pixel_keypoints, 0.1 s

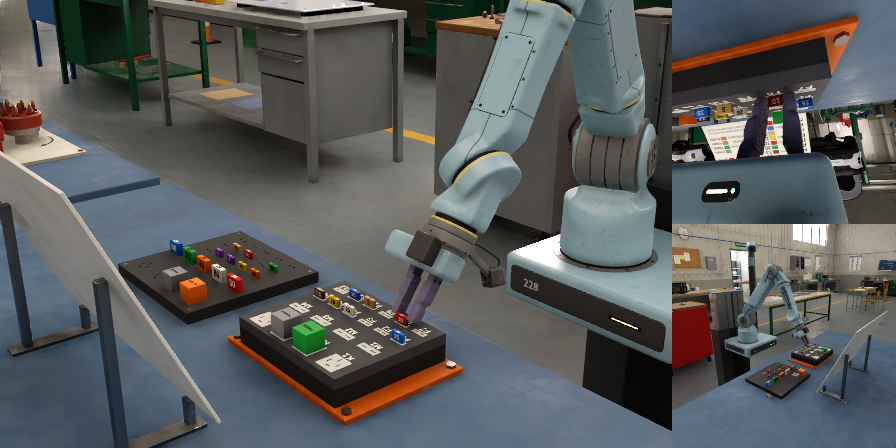R 97 110 1065, -43 90 -2, 61 27 -75, 18. Base. Camera 537, -2 -94 -35

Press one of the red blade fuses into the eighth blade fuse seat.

R616499499571625493581632506 B500500500
